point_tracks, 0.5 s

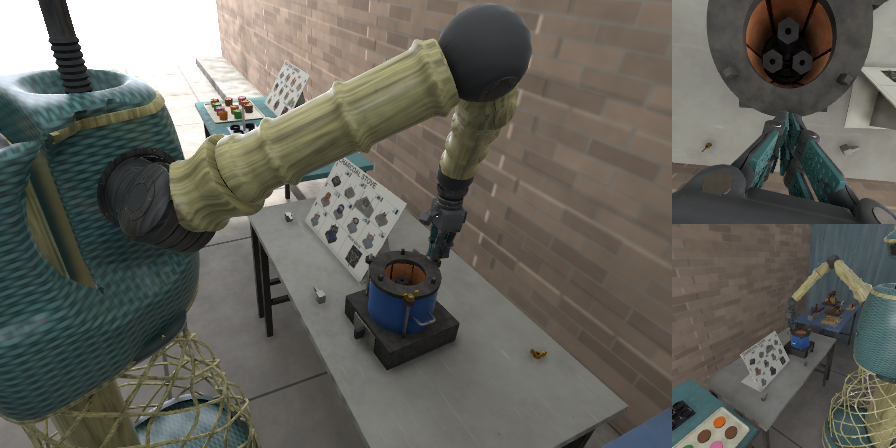R 276 74 1113, -4 84 54, -25 -53 81, 3. Base. Camera 892, 3 -84 -54
0: (445.9, 212.5, 1.048)
1: (439.7, 253.1, 1.103)
2: (435.9, 248.0, 1.122)
base: (0.000, 0.000, 0.000)

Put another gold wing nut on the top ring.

0: (445.5, 212.8, 1.047)
1: (435.1, 252.1, 1.108)
2: (440.0, 249.5, 1.118)
